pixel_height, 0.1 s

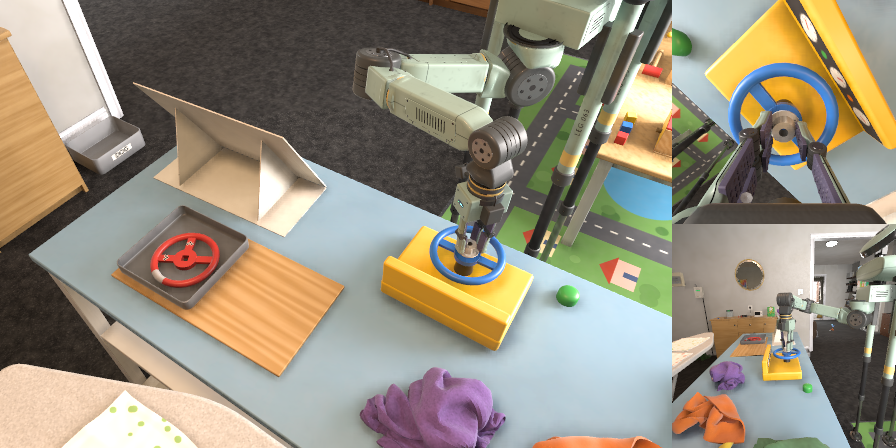R 247 759 638, 0 100 0, -95 0 -31, 27. Base. Camera 890, -2 74 67, 100 2 0

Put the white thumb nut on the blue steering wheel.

R469243126500500500492 B500500500
